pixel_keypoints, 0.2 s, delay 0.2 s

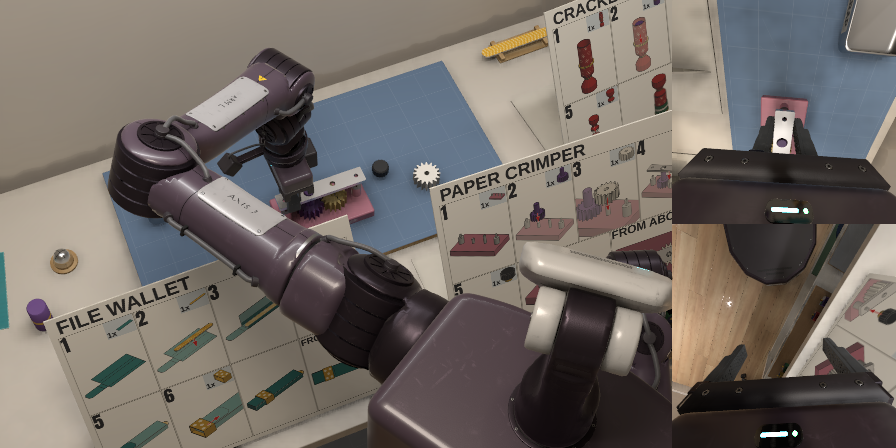R 373 176 1563, 2 52 85, -79 -51 33, 110. L -72 -44 1737, 2 52 85, -37 -79 49, 26. Base. Camera 2345, -2 -52 -85

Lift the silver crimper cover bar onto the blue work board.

R781628500805725500724649500 L422386482425441482433468484 B500500500
